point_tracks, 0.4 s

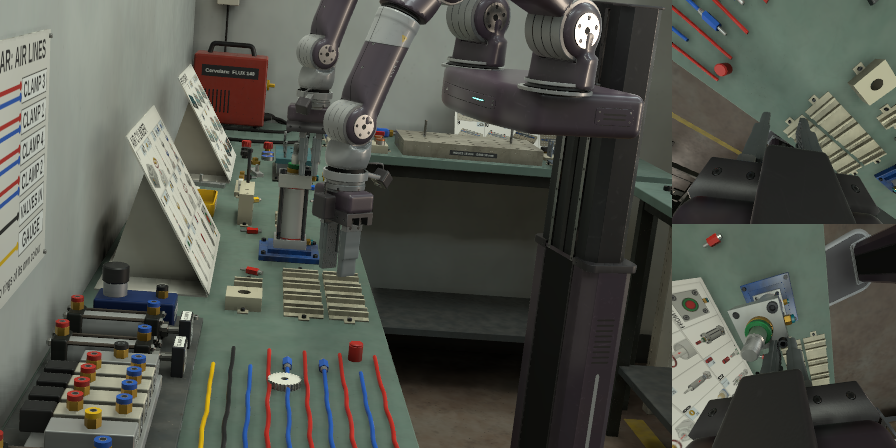R -53 -107 2040, -8 97 23, 100 9 1, 12. L 2 63 1652, -9 97 23, -57 -24 78, 39. Base. Camera 543, 9 -97 -22
0: (312.4, 106.1, 2.013)
1: (299.1, 167.1, 2.040)
2: (315.7, 168.6, 2.040)
10: (343.1, 188.5, 1.625)
11: (325.5, 258.4, 1.675)
12: (347.0, 268.4, 1.629)
base: (0.000, 0.000, 0.000)

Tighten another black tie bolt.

0: (315.6, 105.9, 2.016)
1: (300.2, 168.0, 2.029)
2: (320.5, 167.3, 2.056)
10: (343.2, 188.4, 1.625)
11: (325.7, 258.3, 1.675)
12: (347.1, 268.3, 1.629)
